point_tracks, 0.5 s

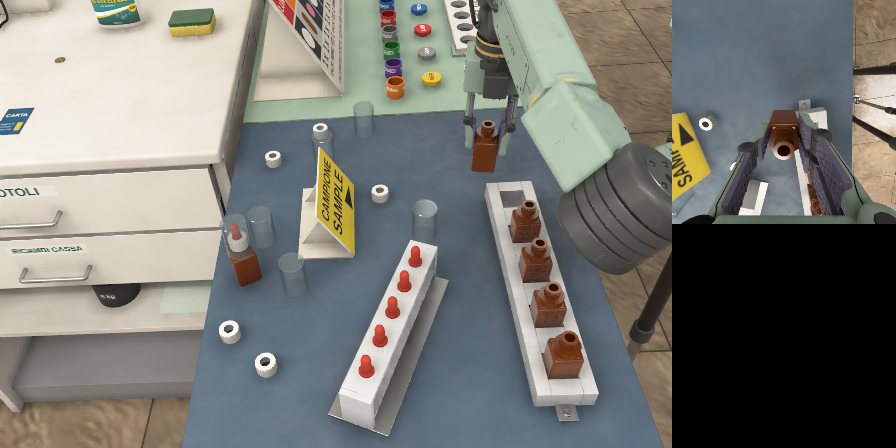R 230 -133 947, 6 70 71, 98 8 -17, 35. Base. Camera 715, -8 -70 -71
0: (495.0, 67.0, 0.862)
1: (467.4, 134.9, 0.952)
2: (504.0, 137.0, 0.943)
base: (0.000, 0.000, 0.000)

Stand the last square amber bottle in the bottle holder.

0: (529.2, 102.6, 0.847)
1: (501.9, 170.2, 0.933)
2: (532.9, 168.6, 0.931)
